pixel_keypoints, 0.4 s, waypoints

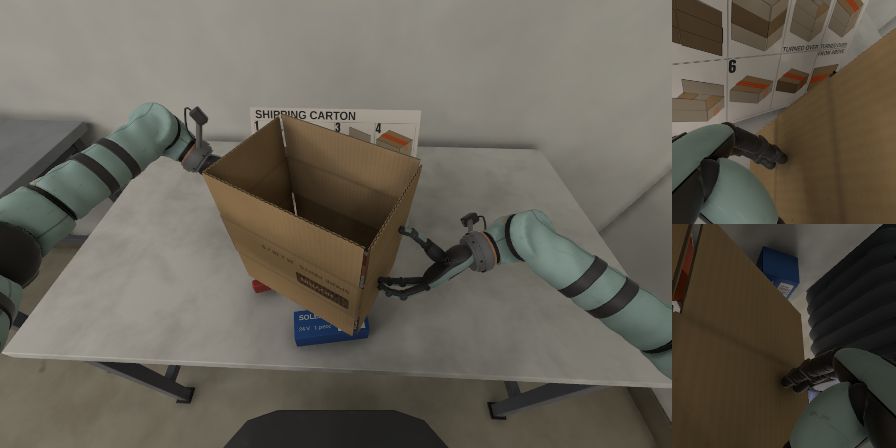R 95 56 467, -95 -30 -4, -30 94 17, 81, tips 12 -8 103, 17 83 106, 3 90 105. L -155 -54 561, 67 72 -18, -33 7 -94, 81, tips 12 9 103, 18 -83 106, 4 -89 106. Base. Head 0 45. Camera 620, 0 -64 -77

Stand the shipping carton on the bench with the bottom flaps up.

R621579501563510503544582498t505502501i501490502m500501500 L388398498409459508435460487t504497500i502508501m500500500 B500518501
